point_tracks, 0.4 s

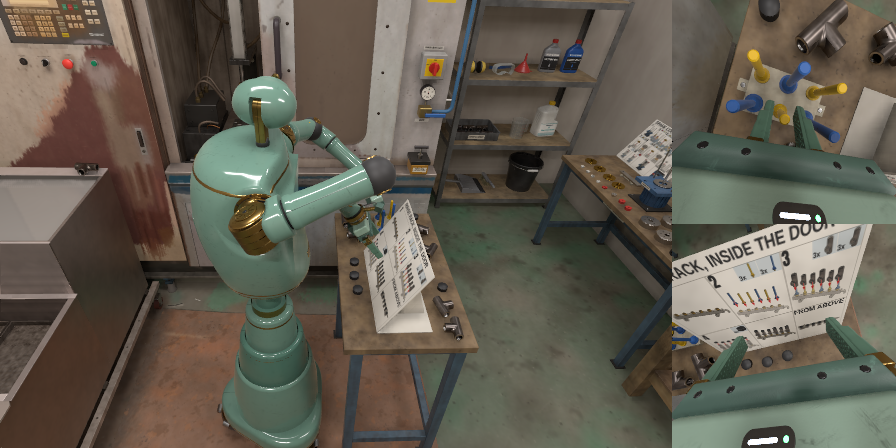R 136 62 1357, 54 66 51, 1 60 -80, 110. L 204 -55 1799, 39 70 61, 15 60 -78, 28. Base. Camera 1991, 3 -80 -61
0: (357.3, 217.3, 1.295)
1: (374.2, 229.6, 1.409)
2: (377.8, 254.7, 1.305)
10: (372.4, 190.3, 1.726)
11: (382.7, 213.8, 1.780)
12: (380.1, 207.4, 1.818)
base: (0.000, 0.000, 0.000)

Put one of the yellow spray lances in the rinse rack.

0: (357.2, 217.3, 1.295)
1: (374.1, 229.5, 1.409)
2: (377.7, 254.7, 1.305)
10: (372.4, 190.2, 1.726)
11: (382.0, 211.8, 1.791)
12: (380.9, 209.2, 1.807)
